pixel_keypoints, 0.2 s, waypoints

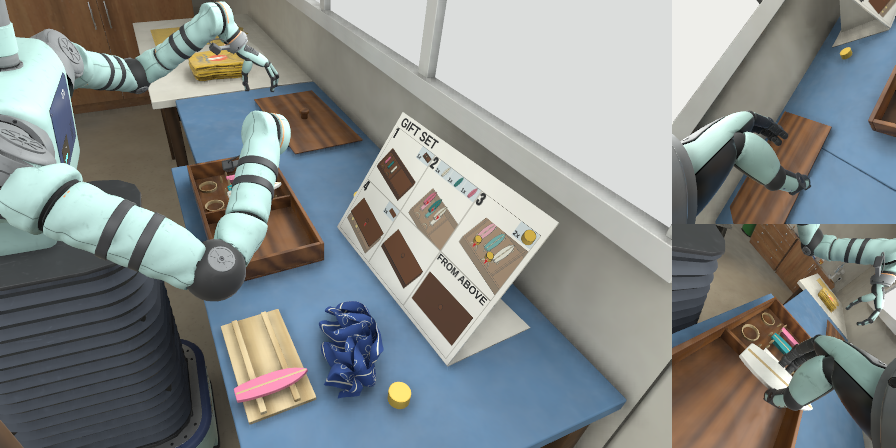R -182 -77 1010, -2 80 61, -39 -56 73, 30, tips 12 18 105, 18 60 105, 3 61 105. L -213 -381 1278, -2 79 62, -100 1 -5, 56, tips 13 -5 105, 18 -74 105, 3 -74 105. Base. Camera 677, 2 -79 -62

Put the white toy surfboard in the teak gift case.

R412363542419439546415428534t500507499i500495499m500497499 L420229500408295500438295500t500500500i500500500m500500500 B500500500
